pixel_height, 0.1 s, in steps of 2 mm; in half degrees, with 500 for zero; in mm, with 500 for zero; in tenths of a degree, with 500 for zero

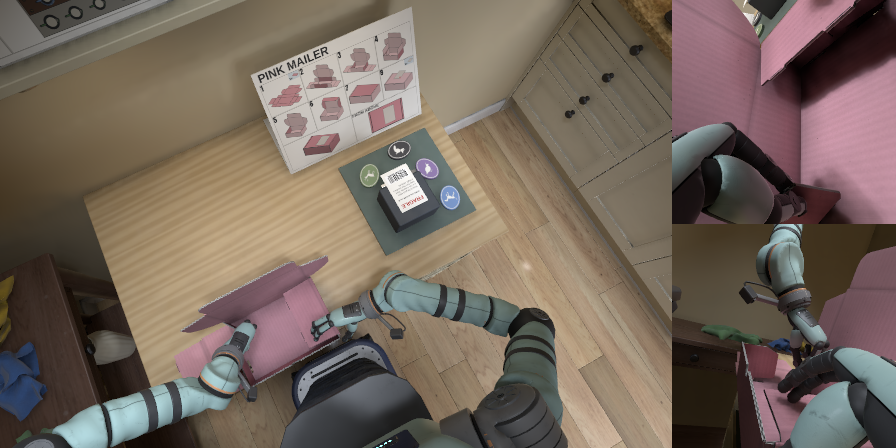R -14 994 3, -35 77 -53, -93 -37 7, 59, tips 13 4 105, 18 75 105, 4 75 105. L -218 1018 12, -20 98 9, -39 0 -92, 0, tips 12 -33 104, 14 -42 105, 5 -38 53. Base. Camera 1940, 0 96 27, 100 0 0

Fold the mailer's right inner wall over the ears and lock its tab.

R330334471506495493499t500500500i500500500m499496500 L245332460500500500500t507463476i508535474m500500500 B500500500
